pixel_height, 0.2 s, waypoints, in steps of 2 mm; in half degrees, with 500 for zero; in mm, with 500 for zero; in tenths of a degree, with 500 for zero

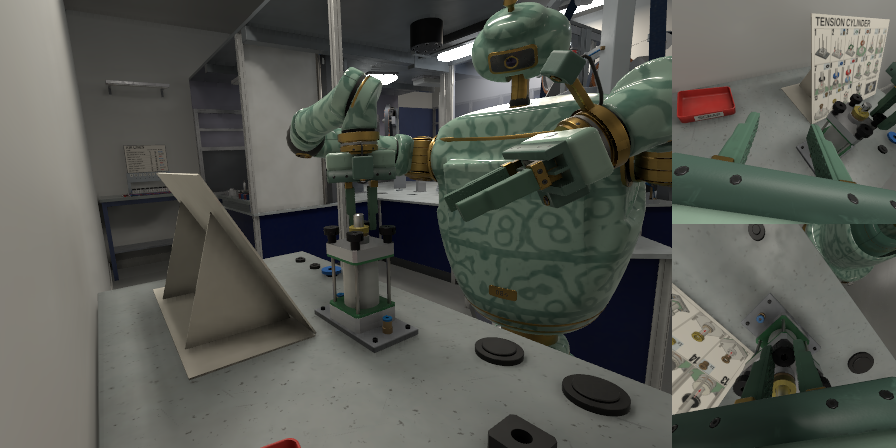R 40 110 605, 1 100 -1, 100 -1 7, 23. L 136 54 385, -90 43 9, 10 0 99, 56. Base. Camera 1125, -1 18 98, 100 5 0

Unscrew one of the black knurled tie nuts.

R361222507499403501477 L463203535501499500500 B500500500
